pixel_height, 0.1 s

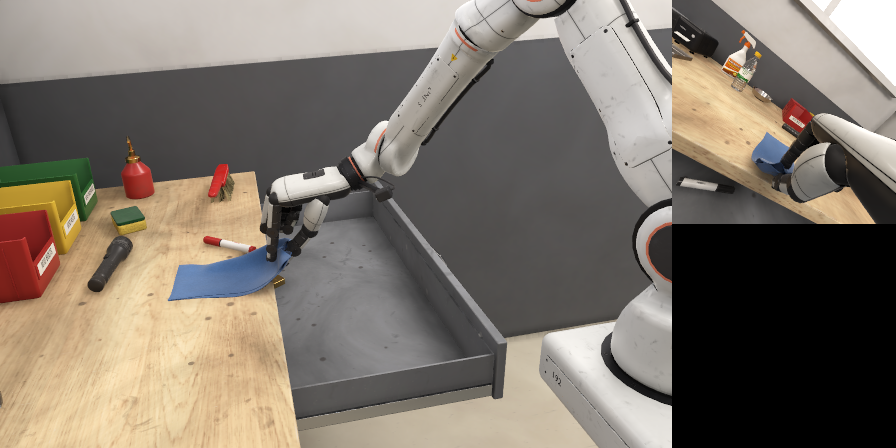R -137 464 928, -41 91 -3, -91 -41 -9, 0, tips 21 52 178, 23 76 179, 9 62 93, -14 58 83, -31 58 75. Camera 669, -2 40 91, 100 6 0

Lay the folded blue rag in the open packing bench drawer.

R280228252501492485500t501512497i501491497m500502499r499502499l500500499
